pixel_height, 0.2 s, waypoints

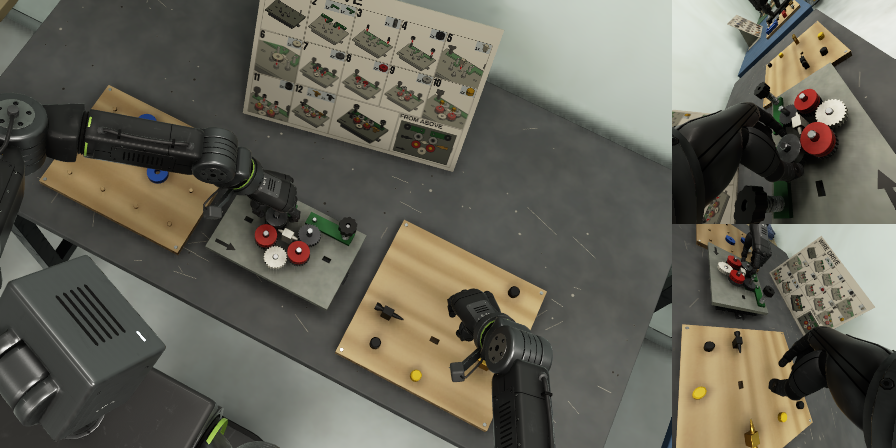R 290 1249 318, 0 100 -1, -30 0 95, 11, tips 13 23 104, 13 56 106, 5 36 63, -8 34 55, -18 33 50. L 0 1330 524, 2 100 0, -99 2 15, 28, tips 13 -11 105, 13 -66 105, 5 -37 58, -8 -34 50, -18 -34 45. Base. Camera 1396, 7 93 36, 100 -8 0

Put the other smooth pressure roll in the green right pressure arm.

R456322147500500500499t500500500i500500500m499501500r500500500l500500500 L276212075500500500501t500500500i500500500m500500503r500500503l500499502 B500500500
